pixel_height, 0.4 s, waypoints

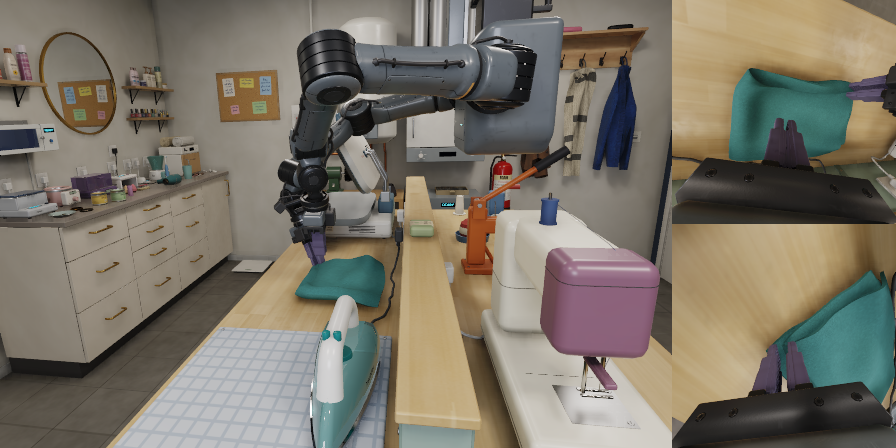R -72 431 1233, 32 93 -17, 83 -36 -43, 13. L -52 331 1031, 4 97 25, 16 -25 95, 4. Base. Camera 452, -1 25 97, 100 3 0

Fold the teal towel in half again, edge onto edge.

R317250052497491506510 L319248121499500500503 B500501500
